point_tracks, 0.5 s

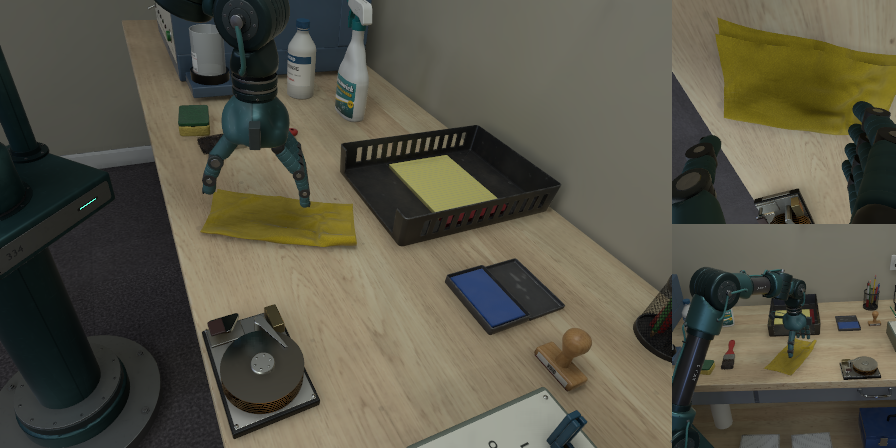R -121 -61 684, -9 78 62, 99 -1 15, 126, tips 0 -73 144, 35 71 147, 12 71 147, -12 71 147, -35 71 147. Camera 483, 9 -78 -62
0: (254.6, 111.2, 0.609)
1: (208.0, 183.4, 0.673)
2: (303.7, 183.9, 0.695)
3: (0.000, -0.073, 0.144)
4: (0.035, 0.071, 0.147)
5: (0.012, 0.071, 0.147)
6: (-0.012, 0.071, 0.147)
7: (-0.035, 0.071, 0.147)

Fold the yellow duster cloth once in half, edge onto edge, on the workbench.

0: (278.3, 104.7, 0.656)
1: (232.4, 173.4, 0.718)
2: (321.8, 179.2, 0.727)
